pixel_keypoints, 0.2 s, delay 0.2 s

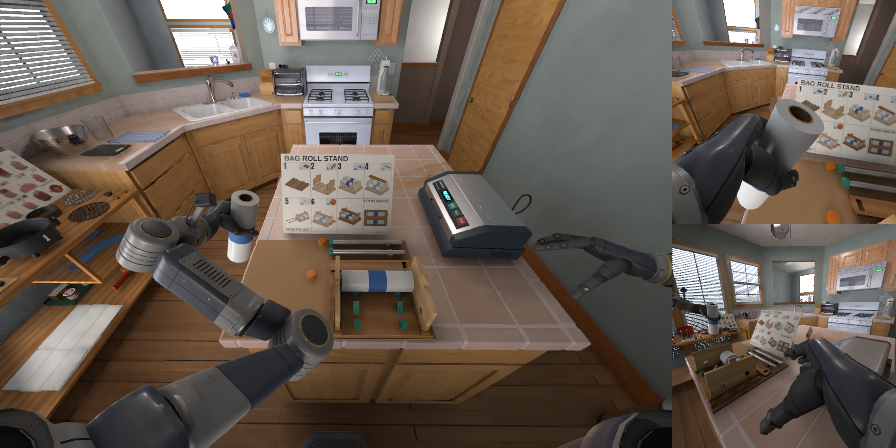R 499 101 504, -77 49 41, -36 -86 36, 96, tips 15 -12 123, 20 103 125, 4 106 125, -13 106 122, -29 104 102. L -218 1 579, 57 29 77, 41 71 -57, 40, tips 15 -19 124, 21 -73 125, 4 -75 125, -12 -79 121, -28 -80 109. Base. Head 0 41. Camera 1533, 0 -75 -66

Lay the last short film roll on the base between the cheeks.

R788529500t500501500i500503499m500500500r500500500l500500500 L385471317427529351425505349t500497500i500499500m500501500r500502500l500500500 B500500500 E500500
